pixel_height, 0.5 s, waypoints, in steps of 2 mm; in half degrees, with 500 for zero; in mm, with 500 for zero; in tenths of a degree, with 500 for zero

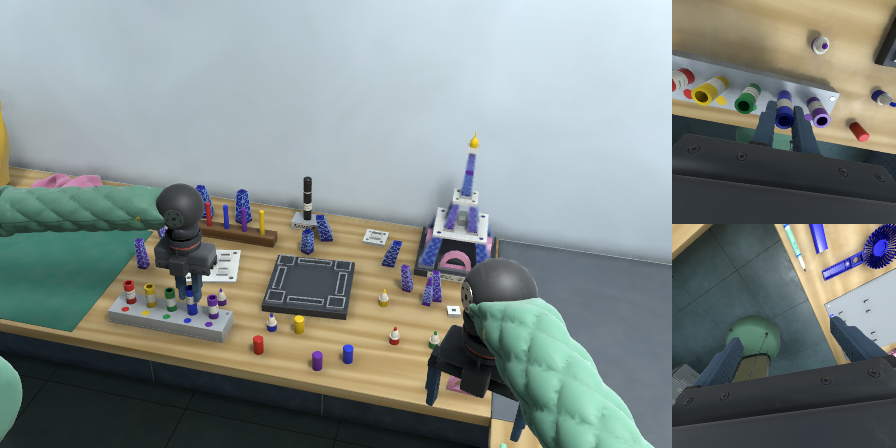R 209 718 623, 0 100 0, 88 0 -48, 110. L -271 884 1061, 0 100 0, 97 0 -22, 20. Base. Camera 1767, 2 55 83, 100 -3 0

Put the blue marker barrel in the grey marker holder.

R472411524 L190299433501500500511 B500500500
